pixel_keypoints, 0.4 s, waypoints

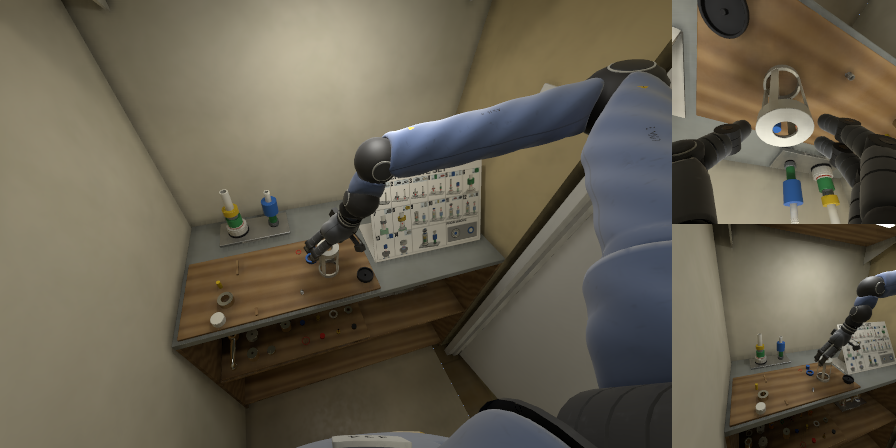R -25 65 775, -31 45 84, -79 38 -49, 79, tips 0 -52 176, 15 50 178, -15 50 178. Camera 1539, 0 -71 -70

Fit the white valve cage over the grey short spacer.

R503505500500523493480539508t500512500i500488500m500488500
